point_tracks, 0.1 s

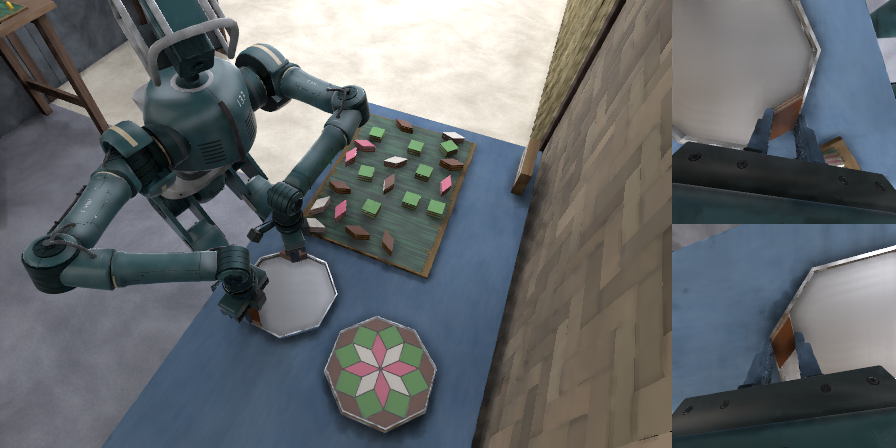R -194 203 936, 0 60 80, 47 -71 53, 28. L -109 72 1034, 0 60 80, -29 -77 57, 28. Base. Camera 902, 0 -60 -80
0: (241.3, 286.4, 0.840)
1: (245.1, 319.6, 0.924)
2: (257.1, 302.6, 0.949)
10: (288.0, 222.9, 0.938)
11: (290.3, 243.7, 1.048)
12: (294.6, 258.8, 1.020)
base: (0.000, 0.000, 0.000)

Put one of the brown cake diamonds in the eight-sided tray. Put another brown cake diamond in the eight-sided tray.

0: (241.3, 286.4, 0.840)
1: (243.1, 322.3, 0.920)
2: (258.9, 300.0, 0.953)
10: (288.0, 222.9, 0.938)
11: (289.7, 241.5, 1.052)
12: (295.2, 261.0, 1.016)
